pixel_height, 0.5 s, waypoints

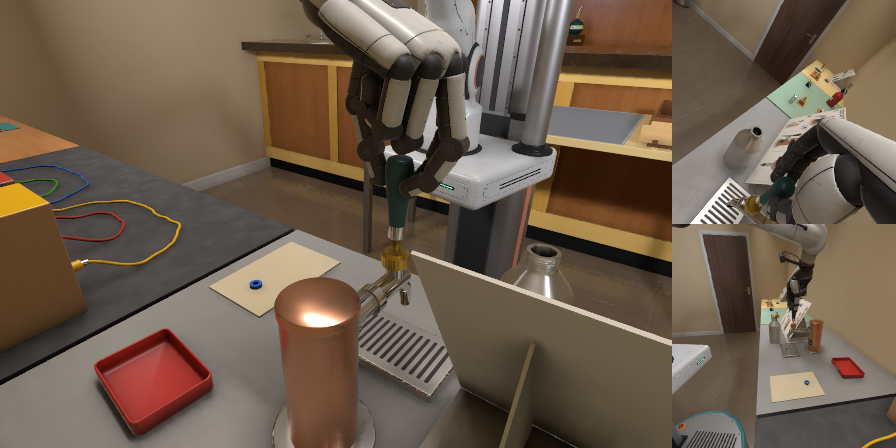R 64 151 418, -1 100 -1, 83 0 -55, 18, tips 22 45 176, 34 84 178, 9 84 177, -15 61 79, -31 59 72. Base. Camera 415, -1 45 89, 100 2 0

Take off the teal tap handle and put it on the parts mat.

R399166271501435499485t503528490i496484495m499487495r500500500l501500500 B500500500
